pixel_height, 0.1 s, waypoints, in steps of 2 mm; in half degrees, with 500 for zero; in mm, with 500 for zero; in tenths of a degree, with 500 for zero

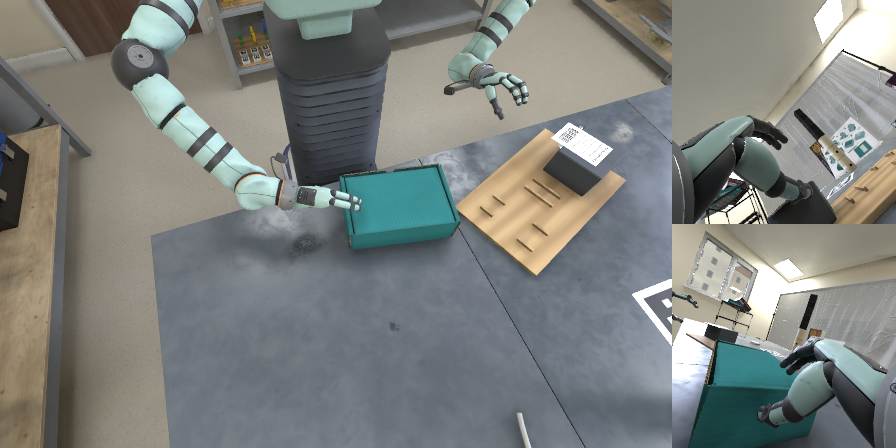R 12 646 403, 71 67 20, 67 -56 -48, 56, tips 13 5 104, 18 74 105, 3 73 105. L 413 613 647, 36 36 -86, -16 93 32, 60, tips 13 -3 105, 18 -75 105, 3 -76 105. Base. Camera 1483, -1 88 47, 100 2 0

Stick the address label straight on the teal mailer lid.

R345201419500500500499i500500500m500500500 L524108432499497499499t500500500i500501500m500500500 B500500500
